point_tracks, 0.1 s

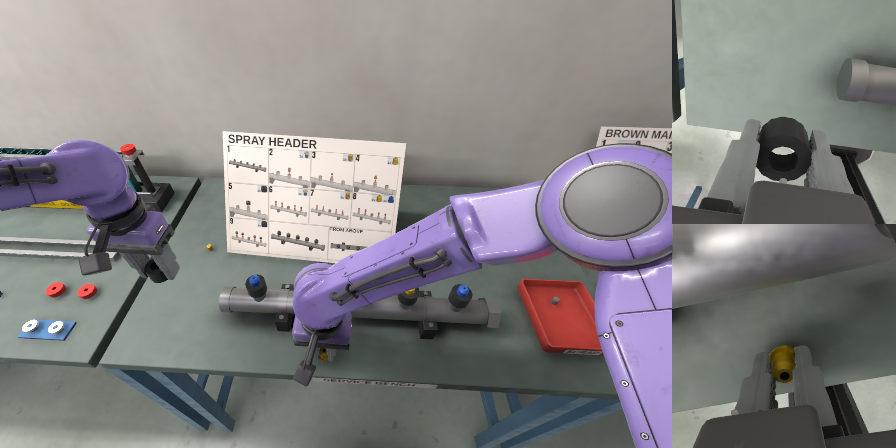R -23 248 599, 0 69 72, 100 6 -5, 18. L -313 79 542, 0 69 72, 100 6 -6, 37. Base. Head 5 46. Camera 628, 0 -69 -72
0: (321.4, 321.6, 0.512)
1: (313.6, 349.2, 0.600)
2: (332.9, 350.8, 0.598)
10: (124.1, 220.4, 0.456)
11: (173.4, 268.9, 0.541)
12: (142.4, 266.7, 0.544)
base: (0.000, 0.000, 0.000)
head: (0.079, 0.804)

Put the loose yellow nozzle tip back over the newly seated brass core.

0: (320.6, 311.4, 0.487)
1: (317.3, 342.2, 0.574)
2: (328.0, 343.0, 0.573)
10: (124.0, 220.4, 0.455)
11: (170.7, 268.8, 0.541)
12: (145.0, 266.9, 0.543)
